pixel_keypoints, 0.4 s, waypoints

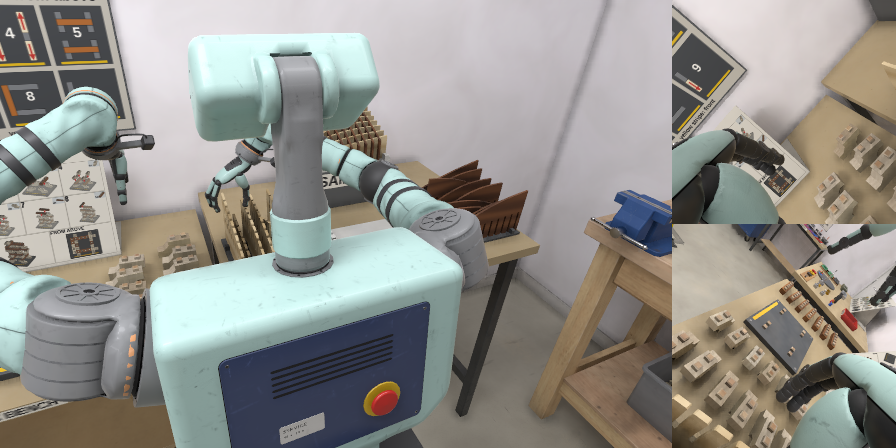R -246 -45 990, -4 85 52, -92 17 -36, 52, tips 13 7 105, 18 71 105, 3 73 105. L -424 -70 840, -4 85 52, 40 49 -77, 81, tips 13 10 103, 18 -89 104, 3 -89 105. Base. Camera 658, 4 -85 -52

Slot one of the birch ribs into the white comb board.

R390415520403482513386486525t500517500i500481500m500481500 L273359500288463500287431500 B500500500
